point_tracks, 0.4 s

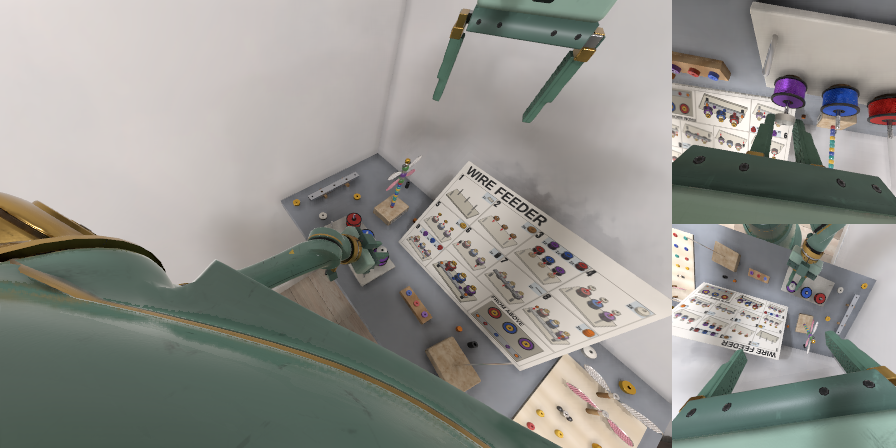R 205 -172 309, 0 54 84, -89 -38 24, 110. L 122 72 617, 70 10 70, -40 -77 50, 26. Base. Head 27 57. Camera 642, 0 -54 -84
0: (554.7, -31.4, 0.209)
1: (535.3, 110.6, 0.294)
2: (435.9, 87.7, 0.325)
10: (350.7, 248.3, 0.533)
11: (375.2, 242.2, 0.629)
12: (383.5, 256.1, 0.606)
base: (0.000, 0.000, 0.000)
head: (0.465, 0.999)

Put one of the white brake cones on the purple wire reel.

0: (554.5, -31.3, 0.209)
1: (535.2, 110.6, 0.294)
2: (435.8, 87.7, 0.325)
10: (350.4, 249.6, 0.539)
11: (376.9, 247.1, 0.628)
12: (380.5, 253.1, 0.618)
